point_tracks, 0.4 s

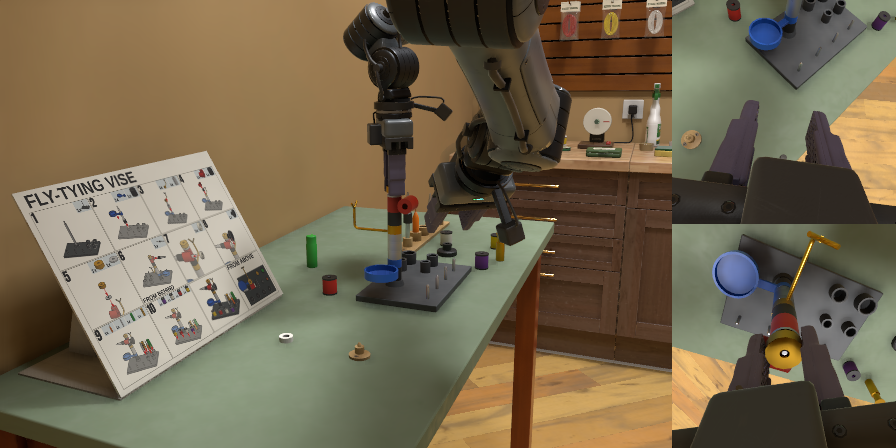R 105 -67 1186, 3 97 24, -11 -24 97, 29. L 161 -6 939, -15 44 88, 98 -7 21, 42. Base. Camera 424, -3 -97 -24
0: (393.0, 118.4, 1.157)
1: (396.2, 188.3, 1.162)
2: (390.9, 183.3, 1.210)
10: (476.7, 175.7, 0.833)
11: (468.1, 216.9, 0.945)
12: (427.4, 220.0, 0.933)
base: (0.000, 0.000, 0.000)

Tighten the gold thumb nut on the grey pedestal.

0: (392.8, 118.4, 1.157)
1: (393.0, 188.2, 1.164)
2: (393.7, 183.3, 1.208)
10: (476.8, 175.6, 0.833)
11: (468.2, 216.9, 0.945)
12: (427.5, 220.0, 0.933)
